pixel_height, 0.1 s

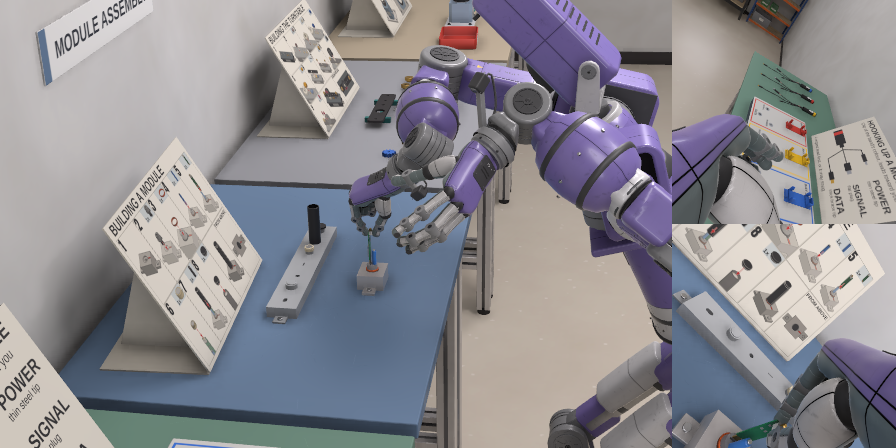R 25 875 1897, 1 95 30, -97 -6 22, 0, tips 16 38 125, 16 56 125, 7 45 63, -10 43 56. L 61 616 1408, -89 43 13, 2 -26 96, 96, tips 15 12 123, 21 -106 124, 4 -106 125, -13 -107 122. Base. Camera 988, -2 41 91, 100 5 0

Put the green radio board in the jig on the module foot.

R370229111500501500501t502511497i501490496m500500500r500500501 L400205372
